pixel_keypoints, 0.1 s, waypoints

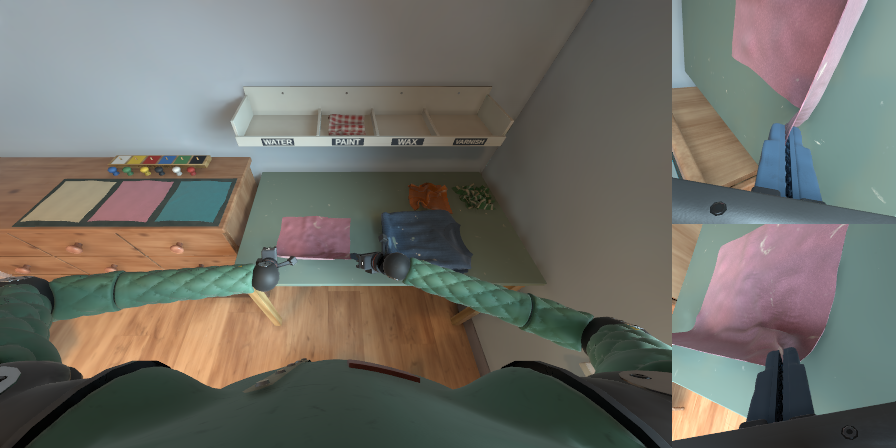R 72 126 884, -59 -4 81, 81 -3 59, 2. L -248 122 888, -14 -19 97, 0 98 19, 2. Base. Head 0 52. Camera 1622, 0 -61 -79

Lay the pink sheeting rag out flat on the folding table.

R539561502516552506518551498 L433567502437550500437548503 B500500500
